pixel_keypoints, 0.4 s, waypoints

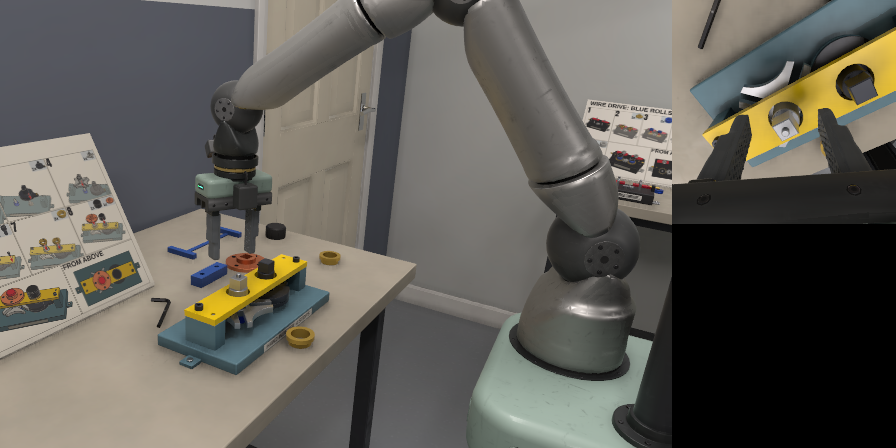R -166 38 945, -9 95 31, 79 -13 61, 53. Camera 1360, 8 -94 -33

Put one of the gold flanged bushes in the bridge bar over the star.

R462455469443577458469553484
